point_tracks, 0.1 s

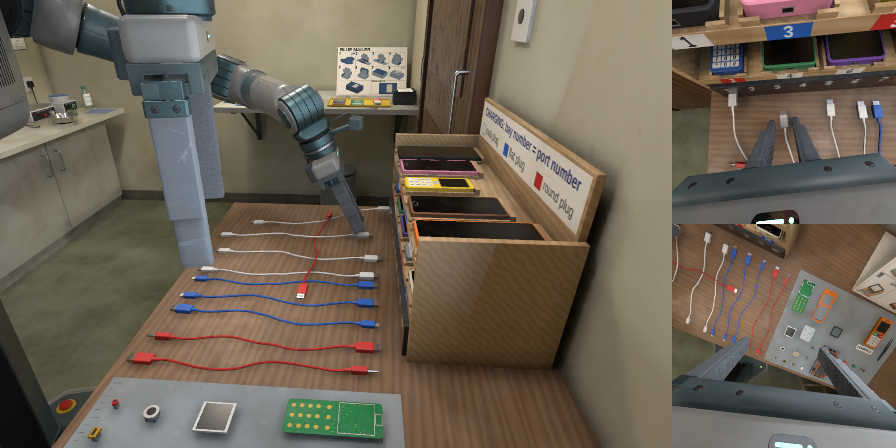R -123 -10 382, 0 89 45, 18 44 -88, 128. L 45 -4 855, 43 81 41, 0 45 -89, 30. Camera 416, 0 -89 -45
0: (181.9, 78.4, 0.328)
1: (210.7, 184.4, 0.447)
2: (194.0, 252.7, 0.317)
10: (332.0, 172.2, 0.806)
11: (357.1, 226.6, 0.832)
12: (355.9, 216.0, 0.877)

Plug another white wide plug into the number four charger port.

0: (181.6, 78.6, 0.328)
1: (210.6, 184.6, 0.447)
2: (193.8, 252.9, 0.317)
10: (332.3, 172.8, 0.806)
11: (357.3, 227.2, 0.833)
12: (356.1, 216.5, 0.877)
